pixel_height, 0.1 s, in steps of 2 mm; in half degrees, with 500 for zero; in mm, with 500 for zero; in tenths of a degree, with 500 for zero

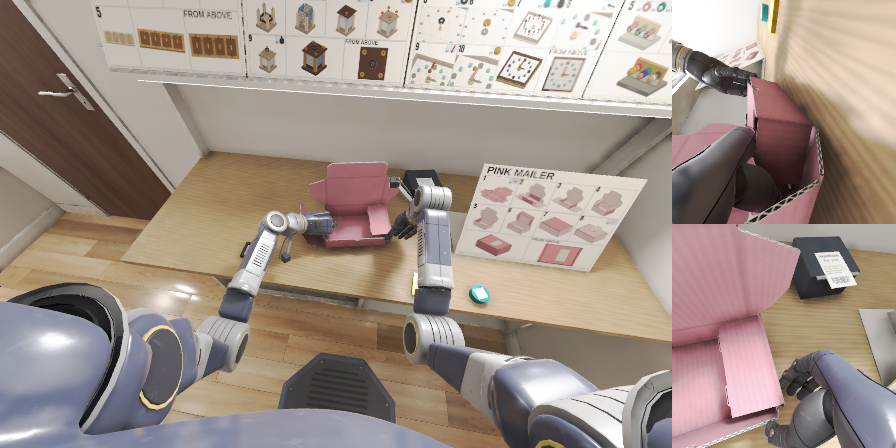R 183 626 420, -47 87 -16, 57 44 70, 40, tips 15 19 124, 21 75 125, 4 74 125, -13 75 122, -28 78 110. L -35 669 489, 16 71 68, -98 8 16, 0, tips 15 -43 122, 23 -55 125, 6 -53 124, -11 -43 56, -22 -42 51. Base. Camera 1472, 0 81 59, 100 0 0

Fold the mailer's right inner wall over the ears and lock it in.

R390233421504501496499t500500500i500498500m500500500l500500500 L326225398499500500500t506464478i496522489m498517489r500500500l501501500
